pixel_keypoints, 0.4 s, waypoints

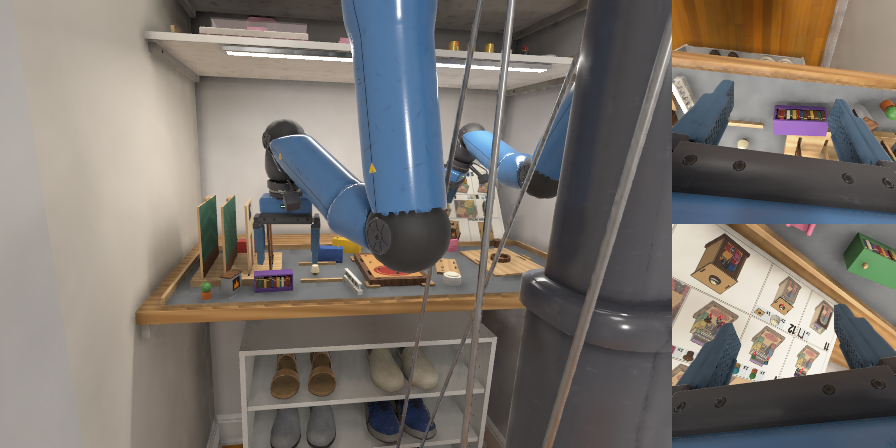R 338 -67 1125, -22 82 53, -60 31 -73, 94. L -94 64 696, -1 96 29, -100 0 -5, 94. Base. Camera 328, 2 -98 -22

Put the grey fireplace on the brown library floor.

R619418500609461499599477492 L445458514419546514473546514 B501500500
